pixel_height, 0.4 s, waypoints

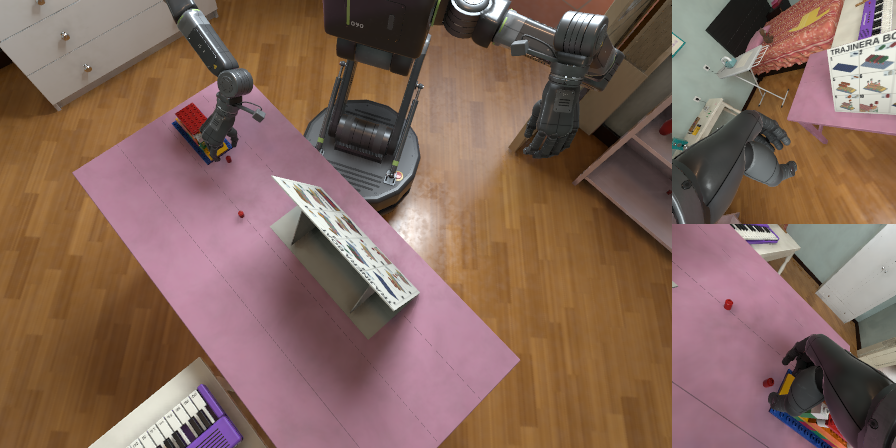R -292 1161 682, 1 100 0, -66 1 -75, 31, tips 15 15 124, 15 78 125, 6 44 74, -10 41 66, -21 39 60. L 430 815 512, 0 100 0, 8 0 100, 26, tips 15 -26 124, 21 -67 126, 4 -67 125, -12 -68 122, -28 -70 109. Base. Camera 1223, 2 93 37, 100 -3 0

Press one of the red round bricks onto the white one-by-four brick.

R226154034500501501492t500506500i500494500m500500499r500500500l500500500 L529140408t500500500i500499500m500500500r500499500l500500500 B500500500
